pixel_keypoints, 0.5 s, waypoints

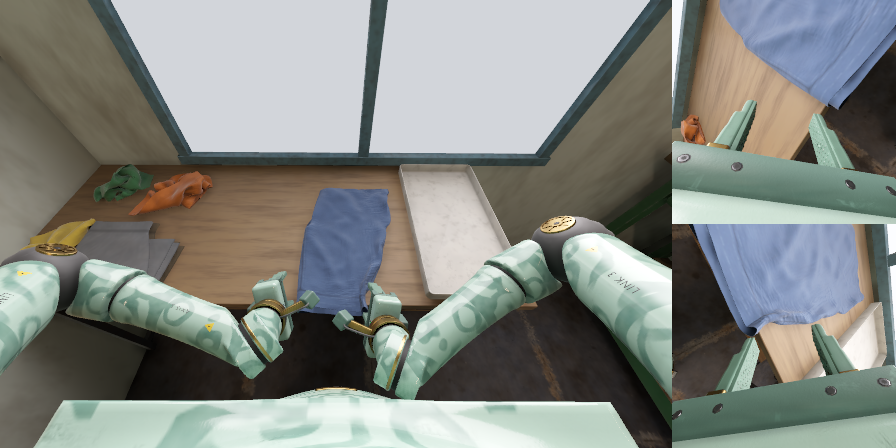R 78 177 565, -8 -12 99, 14 -98 -11, 62. L -119 154 579, 3 -12 99, 20 97 11, 62. Base. Head 0 52. Camera 1454, 0 -62 -79

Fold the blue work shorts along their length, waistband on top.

R535698608519657591521613557 L447693580464655568461611534 B500500500
